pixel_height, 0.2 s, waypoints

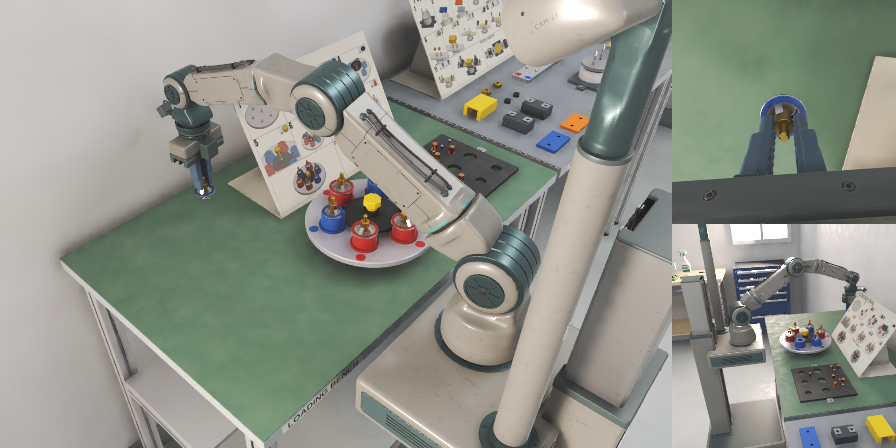R -285 794 1084, 0 100 0, 55 -1 84, 15. Base. Camera 885, 0 64 76, 100 0 0

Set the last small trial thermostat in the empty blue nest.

R219180122500500500485 B500500500
